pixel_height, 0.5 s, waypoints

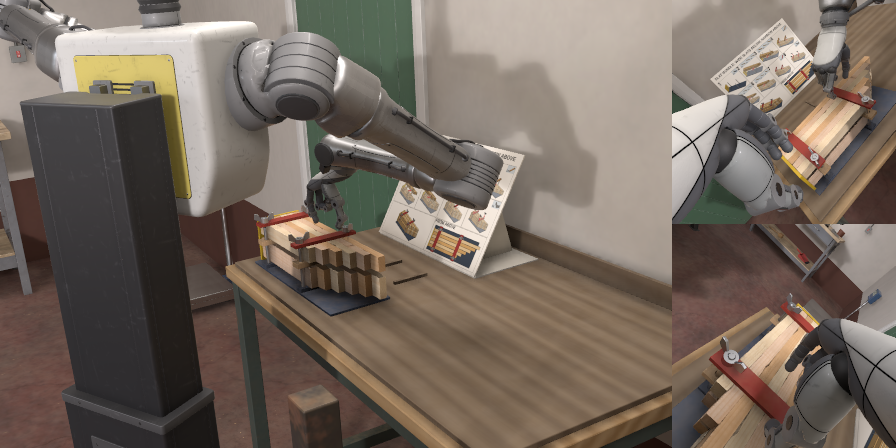R -63 550 1712, 2 100 1, -64 1 77, 41, tips 13 12 129, 16 90 130, 7 47 80, -11 43 71. L -309 402 1856, 2 100 -10, -99 0 -14, 40, tips 14 -23 135, 24 -79 136, 6 -79 135, -11 -79 132. Base. Camera 716, -2 31 95, 100 8 0

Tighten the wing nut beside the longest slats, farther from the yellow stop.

R339217167499418501499t500500500i500500500m500500500r500500499 L219151314500500500501t500500500i500500500m500501500 B500500500
